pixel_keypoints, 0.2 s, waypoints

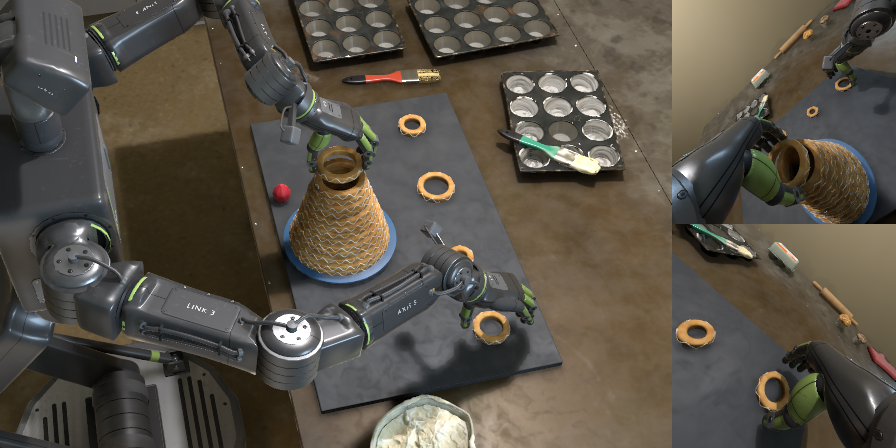R 266 153 1729, 2 63 78, 94 -27 19, 80, tips 15 -1 124, 21 94 126, 4 95 125, -13 95 122, -28 96 107. L 7 -103 1725, 2 63 78, -99 11 -7, 73, tips 15 -2 124, 21 -89 125, 4 -91 125, -13 -85 122, -27 -87 109. Base. Camera 2288, 0 -63 -77

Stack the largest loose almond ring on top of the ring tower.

R660570500628643500678620500t500500500i500501500m500500500r500500500l500500500 L503345500482423500528415499t500489501i500503500m500504500r500502500l500501500 B500500500
